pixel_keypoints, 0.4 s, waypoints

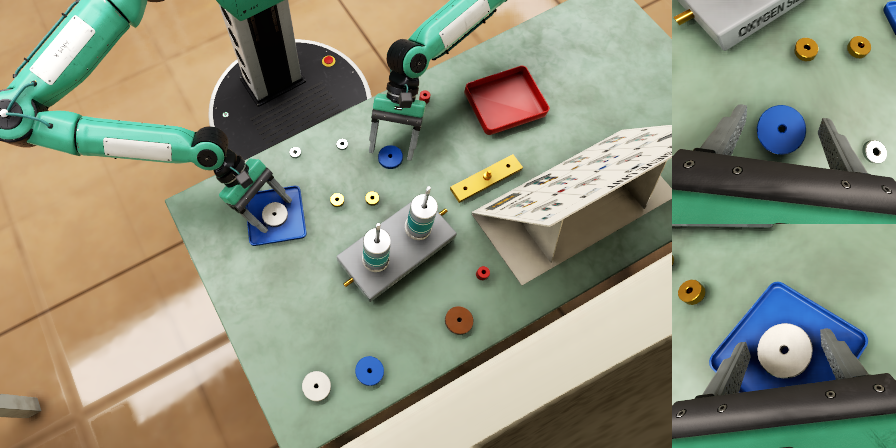R -140 -25 1233, 58 62 53, -59 76 -26, 78. L 127 -169 1259, -12 88 46, -97 -20 13, 78. Base. Camera 1155, -5 -36 -93

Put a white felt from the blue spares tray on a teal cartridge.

R402429500444471494432492506 L563313500 B500500500
